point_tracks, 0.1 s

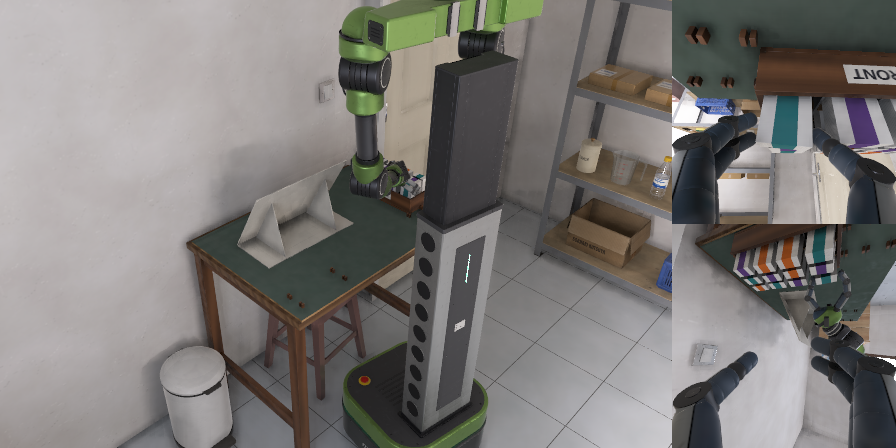R 416 -421 2481, -84 54 4, 40 67 -63, 57, tips 0 -38 146, 12 37 147, -12 37 147. L 284 -149 2482, 49 30 82, -69 -45 57, 56, tips 0 36 145, 12 -37 147, -12 -37 147. Base. Camera 2168, 0 -83 -55
0: (465.9, 100.1, 2.477)
1: (435.3, 111.1, 2.506)
2: (445.1, 122.1, 2.457)
3: (0.000, -0.038, 0.146)
4: (0.012, 0.037, 0.147)
5: (-0.012, 0.037, 0.147)
10: (394.2, 174.5, 2.384)
11: (399.5, 181.5, 2.504)
12: (413.9, 189.4, 2.461)
13: (0.000, 0.036, 0.145)
14: (0.012, -0.037, 0.147)
15: (-0.012, -0.037, 0.147)
base: (0.000, 0.000, 0.000)

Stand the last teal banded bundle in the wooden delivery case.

0: (466.0, 100.0, 2.477)
1: (435.4, 111.1, 2.505)
2: (445.1, 122.1, 2.457)
3: (0.000, -0.037, 0.146)
10: (394.2, 174.1, 2.383)
11: (399.5, 181.2, 2.503)
12: (413.8, 188.9, 2.460)
13: (0.000, 0.035, 0.144)
14: (0.012, -0.036, 0.147)
